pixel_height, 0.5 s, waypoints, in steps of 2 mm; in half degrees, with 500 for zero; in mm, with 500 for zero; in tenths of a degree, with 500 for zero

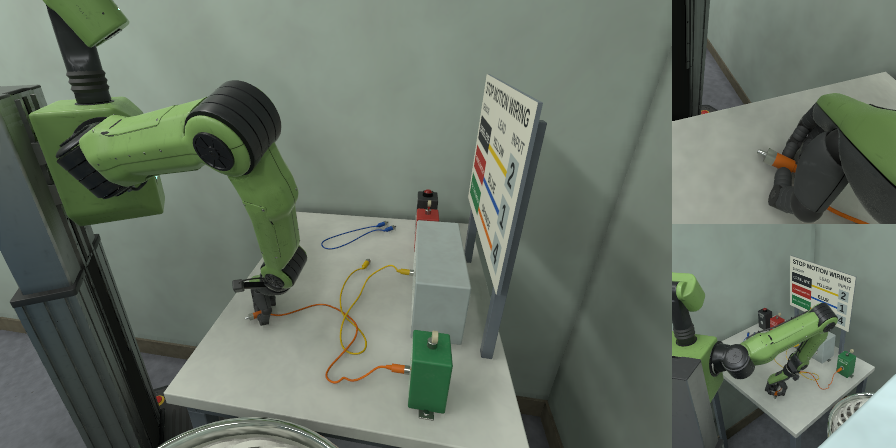R -181 549 637, -13 99 -6, -39 0 92, 3, tips 17 32 106, 18 57 108, 7 43 74, -10 40 66. Base. Camera 1406, -1 45 89, 100 2 0

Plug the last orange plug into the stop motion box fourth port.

R259317428500500500497t501507497i502492496m500500494r500500494 B500500500
